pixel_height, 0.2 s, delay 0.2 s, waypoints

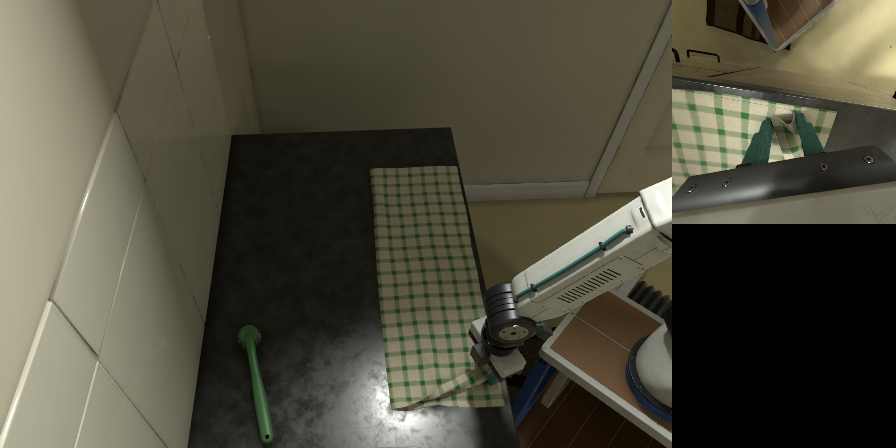R 270 1080 500, 0 100 0, 39 0 -92, 34. Camera 1096, -2 77 63, 100 3 0

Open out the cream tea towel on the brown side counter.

R486369017500501500494
